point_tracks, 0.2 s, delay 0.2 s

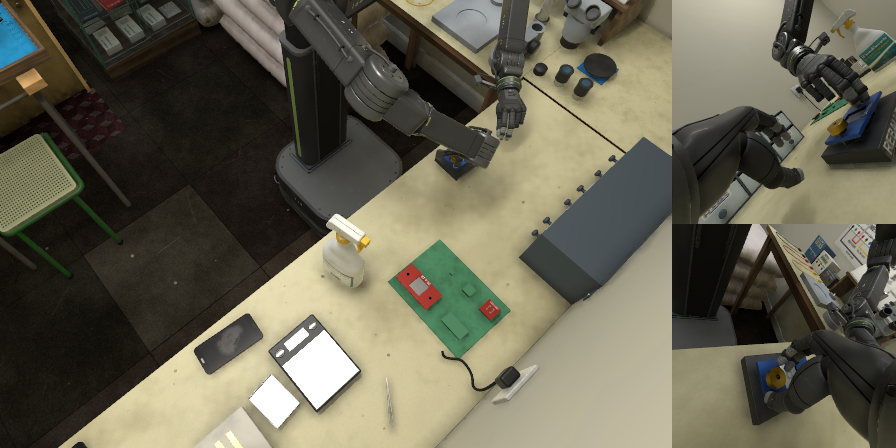R 315 -176 1230, -1 43 90, 15 -89 43, 36, tips 13 14 104, 20 63 105, 5 64 105, -8 34 55, -18 33 50. L 441 -238 1248, -5 94 34, 5 -34 94, 38, tips 13 -14 105, 20 -65 105, 5 -64 105, -8 -34 55, -18 -33 50. Base. Camera 1903, 0 -43 -90
0: (467.3, 127.5, 1.122)
1: (455.0, 164.7, 1.218)
2: (455.8, 146.8, 1.242)
3: (0.013, 0.014, 0.104)
4: (0.020, 0.063, 0.105)
5: (0.005, 0.064, 0.105)
6: (-0.008, 0.034, 0.055)
7: (-0.018, 0.033, 0.050)
10: (508.9, 86.4, 1.207)
11: (497.9, 131.6, 1.275)
12: (504.0, 135.0, 1.220)
13: (0.013, -0.014, 0.105)
14: (0.020, -0.065, 0.105)
15: (0.005, -0.064, 0.105)
16: (-0.008, -0.034, 0.055)
17: (-0.018, -0.033, 0.050)
base: (0.000, 0.000, 0.000)

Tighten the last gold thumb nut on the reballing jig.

0: (466.6, 127.8, 1.122)
1: (454.5, 162.6, 1.222)
2: (455.7, 149.3, 1.240)
3: (0.013, 0.021, 0.104)
4: (0.020, 0.055, 0.105)
5: (0.005, 0.054, 0.105)
7: (-0.017, 0.033, 0.050)
10: (508.9, 86.4, 1.207)
11: (497.9, 131.6, 1.275)
12: (504.1, 135.0, 1.220)
13: (0.014, -0.014, 0.105)
14: (0.019, -0.064, 0.105)
17: (-0.018, -0.033, 0.049)
